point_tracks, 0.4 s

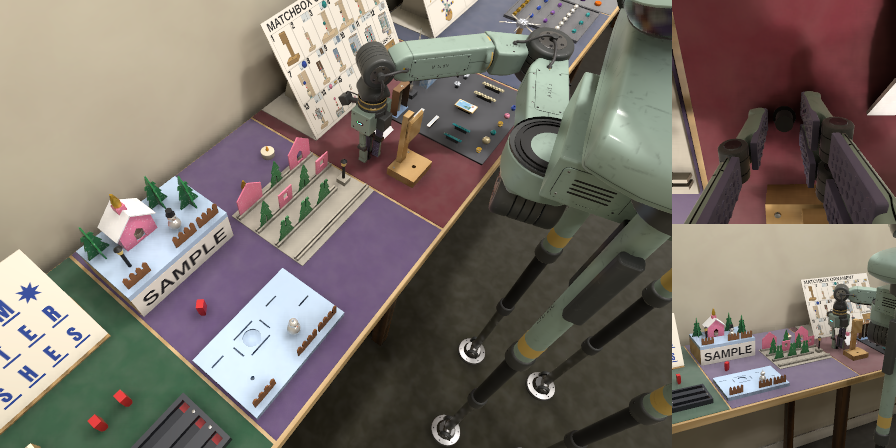R 78 -179 1113, 0 58 82, 62 -64 46, 24. Base. Camera 827, 0 -58 -82
0: (370.1, 112.4, 1.015)
1: (361.4, 155.5, 1.103)
2: (372.0, 145.3, 1.123)
base: (0.000, 0.000, 0.000)

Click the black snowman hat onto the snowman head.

0: (370.1, 112.4, 1.015)
1: (364.4, 152.6, 1.109)
2: (369.2, 148.0, 1.118)
